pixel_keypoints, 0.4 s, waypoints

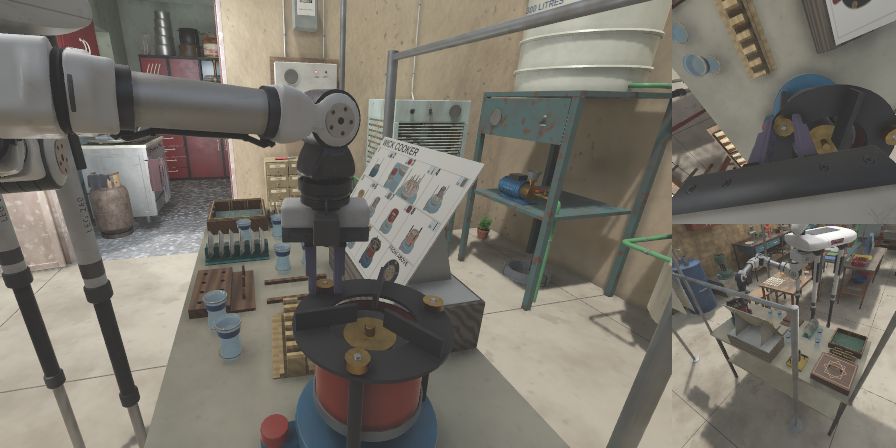R -16 84 478, -1 94 35, 100 -1 6, 24. Base. Camera 471, 2 -94 -35

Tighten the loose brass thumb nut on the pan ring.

R489468497475578537505599457 B500500500
